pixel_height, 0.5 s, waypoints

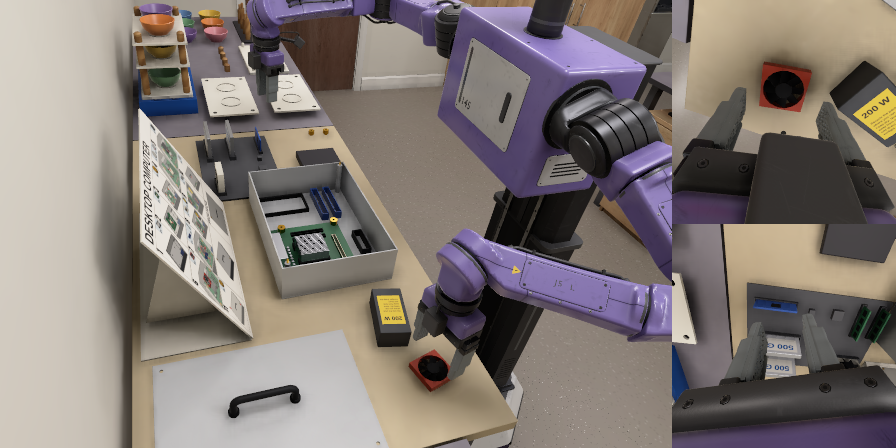R -139 570 1249, 0 100 0, 58 0 -82, 40. L 229 679 521, 0 100 0, -53 0 85, 80. Base. Camera 740, 5 62 78, 100 -8 0

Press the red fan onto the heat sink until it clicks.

R266093171500500500500 L434362025500499500500 B500500500
